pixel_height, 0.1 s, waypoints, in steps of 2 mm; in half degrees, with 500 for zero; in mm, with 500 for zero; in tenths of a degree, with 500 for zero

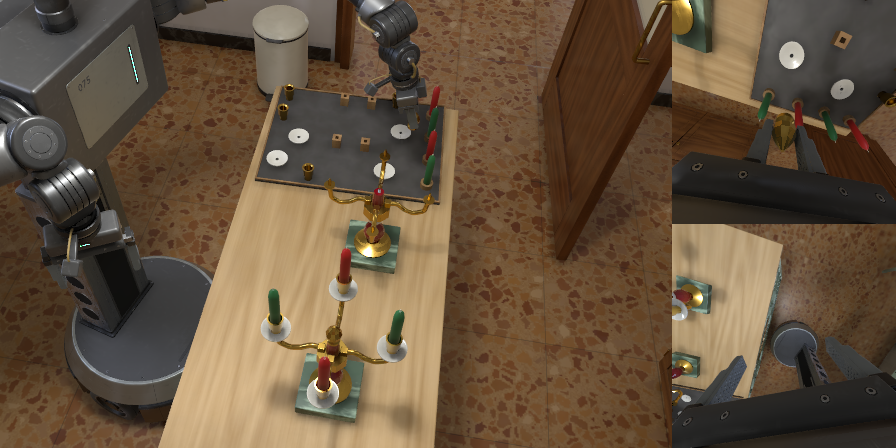R -363 960 630, 0 100 0, -94 0 -34, 110. L 237 1170 1240, 28 96 -1, 4 0 100, 31. Base. Camera 2200, 3 79 61, 100 -4 0

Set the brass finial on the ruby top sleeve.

R099270620500500500500 L409125527500500500488 B500500500
